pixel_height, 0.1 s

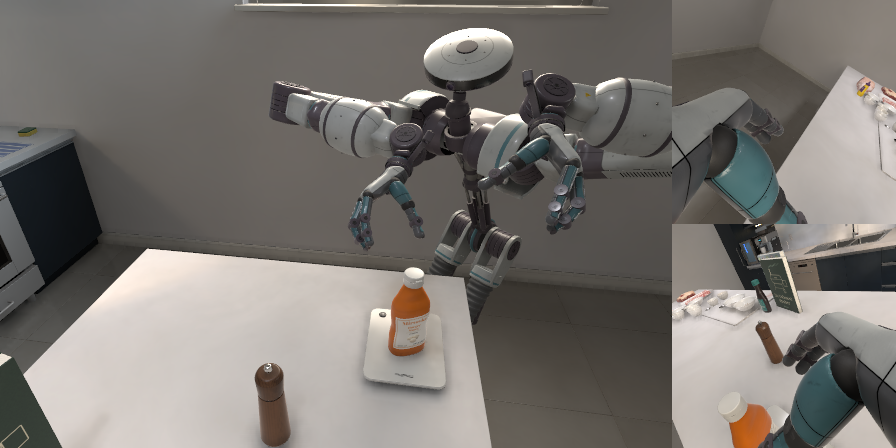R 122 480 779, 24 64 -73, -95 0 -31, 98, tips 21 -2 153, 29 117 155, 5 117 155. L 322 338 668, -70 59 -41, -55 -8 83, 119, tips 21 13 152, 30 -130 154, 6 -130 154. Camera 728, 0 50 87, 100 0 0

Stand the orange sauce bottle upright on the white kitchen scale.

done
